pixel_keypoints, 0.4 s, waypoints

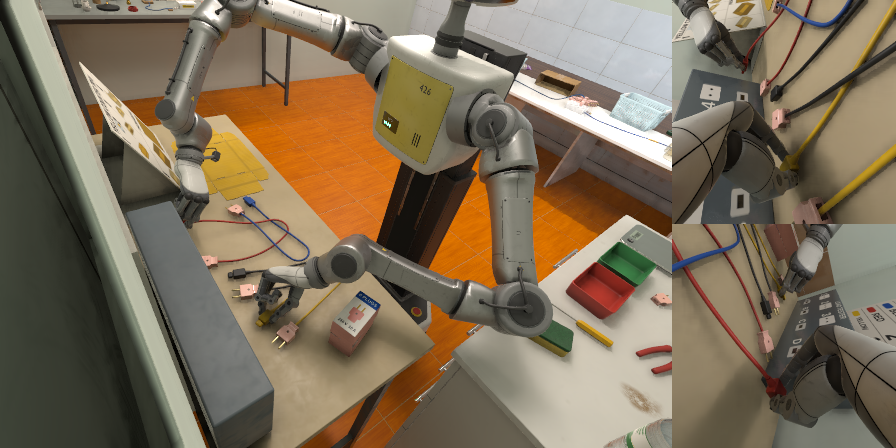R -380 -4 849, -49 84 22, 63 52 -57, 6, tips 16 35 134, 17 66 135, 7 48 68, -11 46 60. L -148 196 752, -45 88 17, 80 48 -36, 5, tips 16 -35 134, 17 -66 135, 7 -47 74, -11 -44 65. Base. Camera 686, 14 -73 -67

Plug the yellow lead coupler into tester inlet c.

R366434500346493497348499502t503540481i509457474m500500500r500500500 L453538463430612467424604465t505458478i508540478m500500495r500498496 B500500500
